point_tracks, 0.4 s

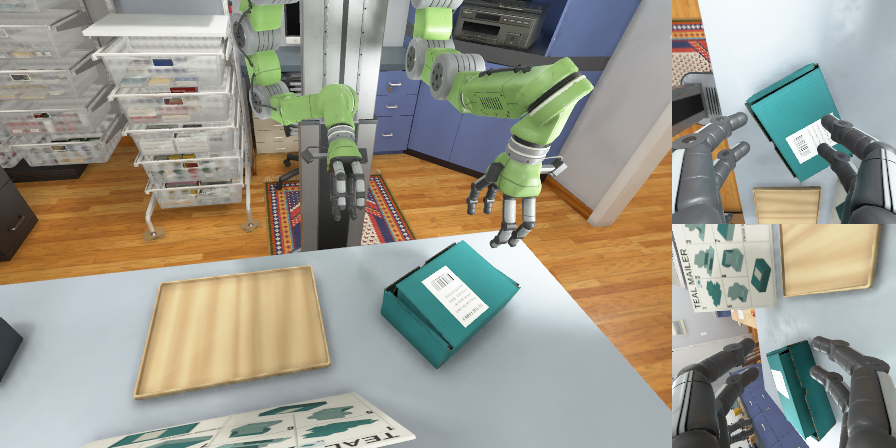R 25 -32 706, 8 97 -24, -12 25 96, 60, tips 19 -38 146, 18 38 147, -18 38 147, -18 -37 146. L 302 0 655, -5 75 65, 15 65 -74, 78, tips 18 47 146, 18 -47 147, -18 -47 147, -18 47 147. Base. Camera 1500, 5 -75 -65
0: (342.0, 155.0, 0.735)
1: (350.1, 201.9, 0.668)
2: (344.3, 213.0, 0.745)
3: (0.019, -0.038, 0.146)
4: (0.018, 0.038, 0.147)
5: (-0.018, 0.038, 0.147)
6: (-0.018, -0.037, 0.146)
10: (515.4, 169.8, 0.576)
11: (503.9, 240.3, 0.618)
12: (478.9, 207.2, 0.691)
13: (0.018, 0.047, 0.146)
14: (0.018, -0.047, 0.147)
15: (-0.018, -0.047, 0.147)
16: (-0.018, 0.047, 0.147)
base: (0.000, 0.000, 0.000)

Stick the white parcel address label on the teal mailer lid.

0: (342.1, 155.2, 0.735)
1: (350.1, 202.1, 0.668)
2: (344.4, 213.1, 0.745)
6: (-0.018, -0.038, 0.147)
10: (504.3, 182.0, 0.597)
11: (495.3, 246.2, 0.646)
12: (469.0, 218.9, 0.705)
13: (0.018, 0.041, 0.146)
14: (0.018, -0.040, 0.147)
15: (-0.018, -0.040, 0.147)
16: (-0.018, 0.040, 0.147)
